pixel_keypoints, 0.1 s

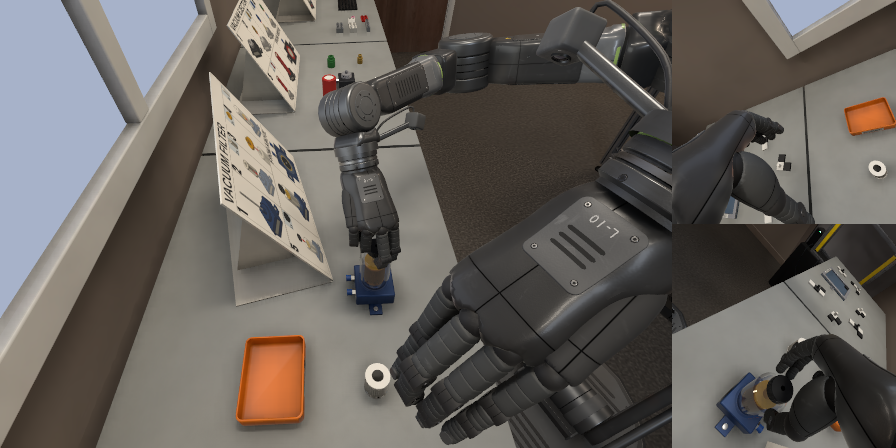R 69 35 604, 2 66 75, 29 71 -64, 45, tips 16 17 124, 24 77 125, 6 77 125, -10 40 66, -21 39 59. L 103 86 264, 3 67 74, 91 -33 26, 96, tips 15 12 123, 21 -106 124, 4 -106 125, -13 -107 122, -28 -104 102. Camera 1457, -3 -67 -74

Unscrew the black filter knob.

R544452500542507503538555495t500499500i501501500m500500500r500501499l500500500 L701517498
